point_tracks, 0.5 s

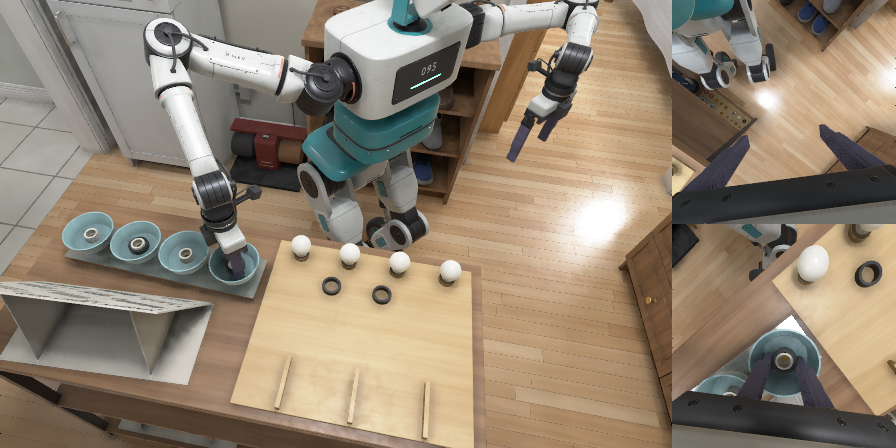R -240 94 1000, -4 60 80, 54 68 -50, 44. L 522 -212 1154, -3 61 79, 79 -47 39, 128. Base. Camera 935, 3 -61 -79
0: (224.4, 232.9, 0.905)
1: (227.5, 253.0, 1.016)
2: (238.8, 272.8, 0.984)
10: (546.0, 108.7, 1.059)
11: (543.4, 134.3, 1.183)
12: (510.0, 156.1, 1.125)
base: (0.000, 0.000, 0.000)

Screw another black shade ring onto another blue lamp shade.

0: (225.2, 233.1, 0.906)
1: (235.0, 253.4, 1.017)
2: (233.0, 272.9, 0.985)
10: (546.0, 108.7, 1.059)
11: (543.4, 134.3, 1.183)
12: (510.1, 156.1, 1.125)
